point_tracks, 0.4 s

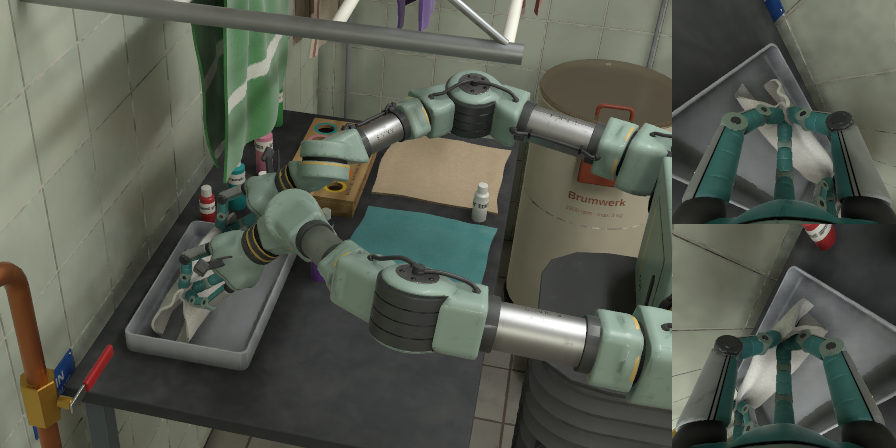R -187 8 1614, -72 45 53, 66 70 29, 1, tips 0 -13 144, 5 4 141, -5 3 141. L -227 103 1477, -72 45 53, -65 -70 -29, 4, tips 0 13 144, 8 -3 142, -8 -3 142. Base. Camera 1027, 3 -82 -57
0: (273.8, 194.6, 1.550)
1: (222.0, 223.2, 1.611)
2: (230.2, 231.6, 1.617)
3: (0.000, -0.013, 0.144)
4: (0.005, 0.004, 0.141)
5: (-0.005, 0.003, 0.141)
10: (241.3, 255.5, 1.414)
11: (185.2, 283.5, 1.474)
12: (195.7, 293.8, 1.481)
13: (0.000, 0.013, 0.144)
14: (0.008, -0.003, 0.142)
15: (-0.008, -0.003, 0.142)
base: (0.000, 0.000, 0.000)

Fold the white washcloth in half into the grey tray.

0: (277.4, 201.3, 1.557)
1: (228.6, 233.7, 1.621)
2: (246.7, 248.1, 1.629)
3: (0.000, 0.011, 0.128)
4: (-0.019, -0.011, 0.119)
5: (0.018, -0.010, 0.120)
10: (245.6, 262.4, 1.420)
11: (193.5, 295.4, 1.484)
12: (213.3, 310.7, 1.492)
13: (0.000, -0.011, 0.128)
14: (-0.018, 0.010, 0.119)
15: (0.019, 0.011, 0.120)
